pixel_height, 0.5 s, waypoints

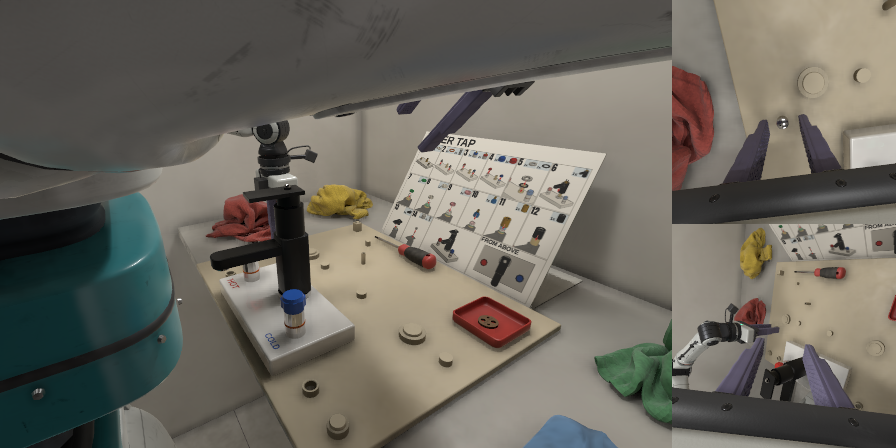R 114 52 508, -37 71 60, 38 71 -60, 56. L -136 338 756, 0 100 0, 53 0 -85, 42. Base. Camera 382, -1 36 93, 100 2 0

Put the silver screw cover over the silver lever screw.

R418123330500500500500 L281247027500500500488 B500500500
